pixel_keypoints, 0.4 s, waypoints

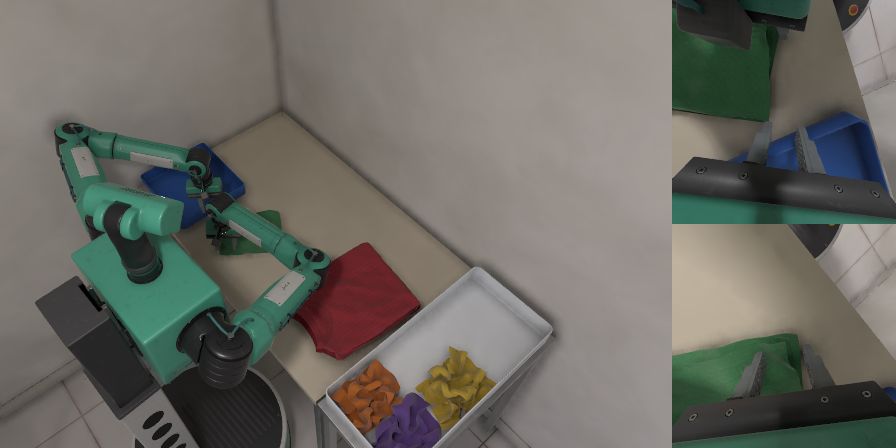R -373 75 1873, -9 62 78, -99 1 -12, 48. L -434 -54 1905, 2 68 73, -100 7 -5, 30. Base. Camera 1543, 0 -61 -79

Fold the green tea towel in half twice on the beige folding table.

R385497497399530497376530496 L367437500364476500382474500 B500500500
